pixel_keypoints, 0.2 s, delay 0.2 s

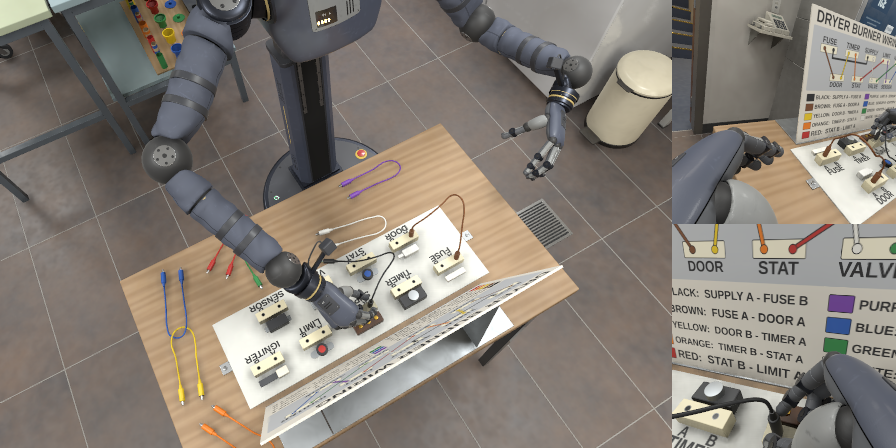R 71 176 1123, 60 7 80, 48 77 -43, 9, tips 15 30 125, 15 64 126, 6 44 74, -10 40 66, -21 39 60. L 422 -165 1182, -74 52 43, -27 -81 53, 96, tips 15 12 123, 21 -106 124, 4 -106 125, -13 -107 122, -28 -104 102. Camera 1131, -4 -46 -89

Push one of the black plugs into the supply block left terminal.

R500621498530611497535623499t500506500i501494500m500499499r500500500l500500500 L727346500
